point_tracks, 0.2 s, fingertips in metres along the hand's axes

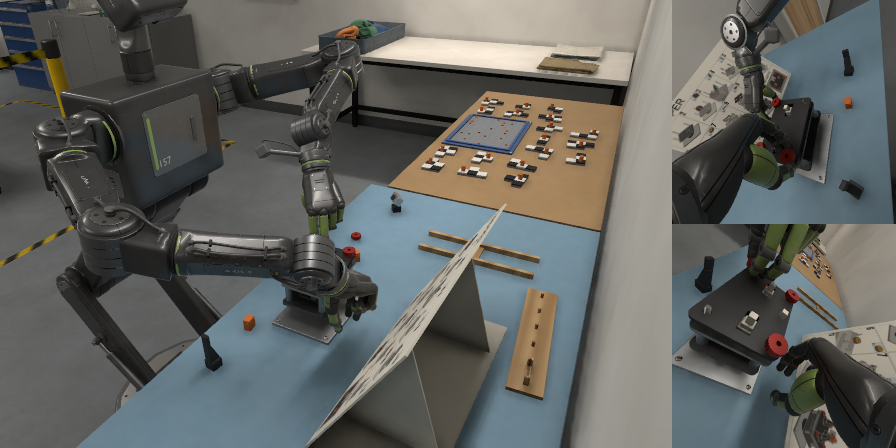R 18 175 932, 2 87 50, 58 -42 70, 29, tips 15 25 125, 24 69 126, 6 69 126, -10 40 66, -21 39 60. L -39 29 1039, 3 87 50, -21 -48 85, 17, tips 16 -32 123, 24 -64 125, 6 -64 125, -10 -41 57, -22 -41 51. Base. Camera 673, -2 -87 -50
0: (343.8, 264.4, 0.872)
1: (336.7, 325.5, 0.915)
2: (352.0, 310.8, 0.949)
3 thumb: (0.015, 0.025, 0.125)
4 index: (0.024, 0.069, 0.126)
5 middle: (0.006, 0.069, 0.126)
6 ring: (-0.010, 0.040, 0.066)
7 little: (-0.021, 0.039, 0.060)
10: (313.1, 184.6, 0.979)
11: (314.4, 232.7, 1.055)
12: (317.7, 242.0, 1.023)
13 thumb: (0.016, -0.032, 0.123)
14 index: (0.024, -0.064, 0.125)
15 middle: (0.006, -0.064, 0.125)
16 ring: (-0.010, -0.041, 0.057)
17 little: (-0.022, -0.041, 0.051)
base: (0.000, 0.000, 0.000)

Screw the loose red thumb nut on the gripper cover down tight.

0: (343.6, 264.4, 0.872)
1: (336.6, 325.5, 0.915)
2: (351.8, 310.8, 0.949)
7 little: (-0.022, 0.039, 0.060)
10: (313.4, 184.5, 0.979)
11: (316.8, 234.4, 1.049)
12: (315.6, 240.2, 1.029)
13 thumb: (0.016, -0.043, 0.120)
14 index: (0.022, -0.057, 0.123)
15 middle: (0.006, -0.058, 0.123)
16 ring: (-0.011, -0.042, 0.056)
